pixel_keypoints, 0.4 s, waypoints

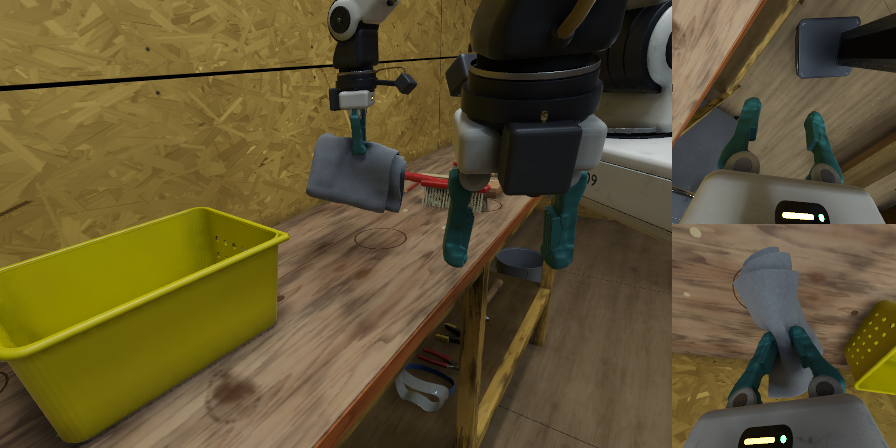R 42 -136 680, 7 93 36, -24 37 -90, 13. L 117 14 271, 11 85 52, 98 0 -20, 50. Camera 331, -7 -93 -37

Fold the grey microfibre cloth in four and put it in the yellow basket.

R510247487509362457499361471 L693253499
